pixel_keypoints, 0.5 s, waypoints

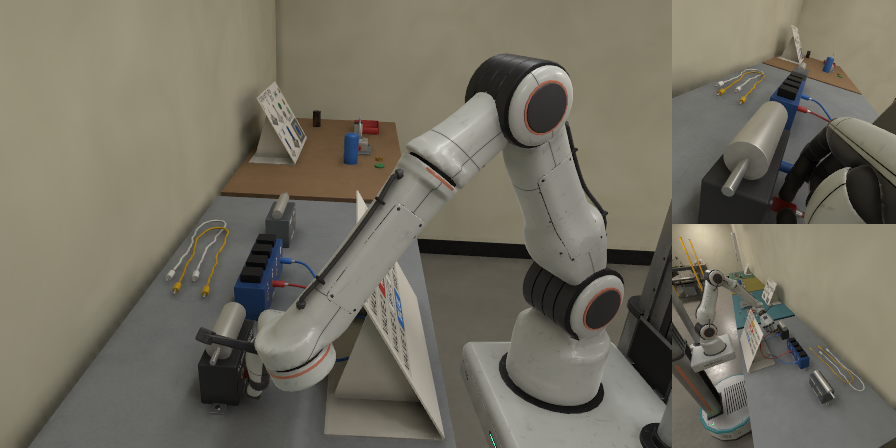R -145 265 904, -36 74 56, 13 -56 82, 0, tips 20 52 154, 26 79 157, 9 64 89, -14 61 79, -32 59 72. Base. Camera 1509, 3 -91 -41

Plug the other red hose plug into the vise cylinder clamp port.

R430660501409732500412719500t508523488i505477485m500500499r500500500l501500500 B500500500
